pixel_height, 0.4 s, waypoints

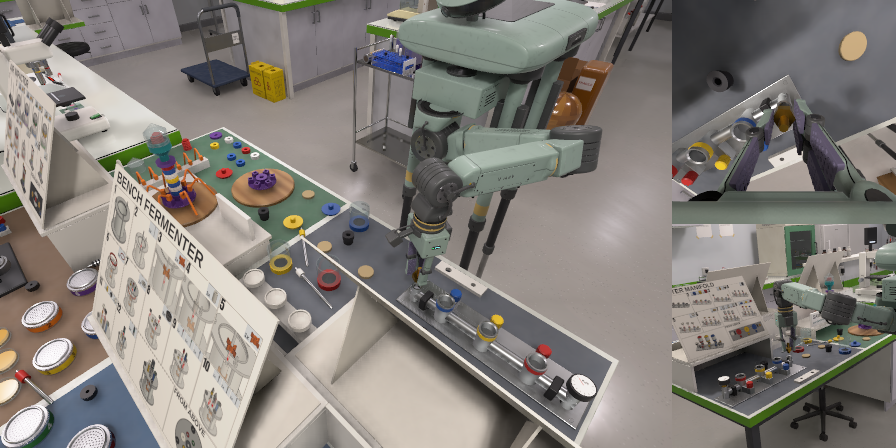R 174 631 545, 1 100 0, -25 0 97, 24. Base. Camera 729, -1 66 75, 100 2 0

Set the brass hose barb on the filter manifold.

R418273092500499501492 B500500500
